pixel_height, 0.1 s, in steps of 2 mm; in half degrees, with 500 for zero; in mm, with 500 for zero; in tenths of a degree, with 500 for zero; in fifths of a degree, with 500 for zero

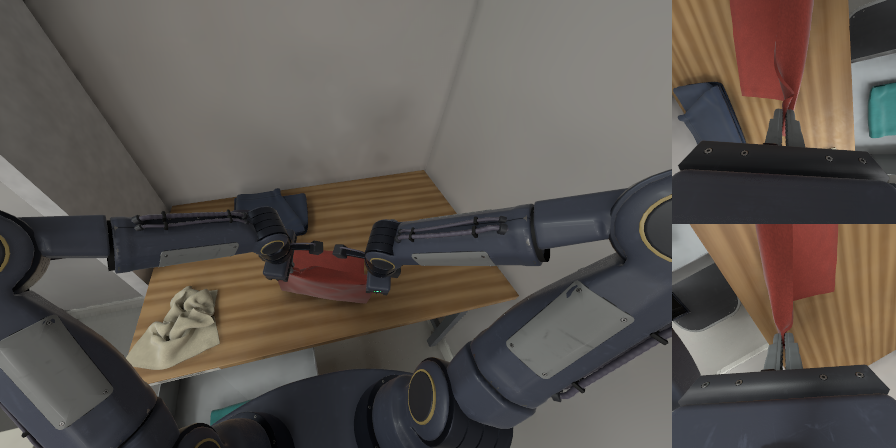R 98 570 327, 3 97 25, 13 -26 96, 4. L -122 568 358, 3 96 26, -13 26 -96, 4. Base. Head -12 48. Camera 1602, 0 74 67, 100 0 0

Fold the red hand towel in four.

R373281510495500500502 L288270511494500500498 B500500500 E500501
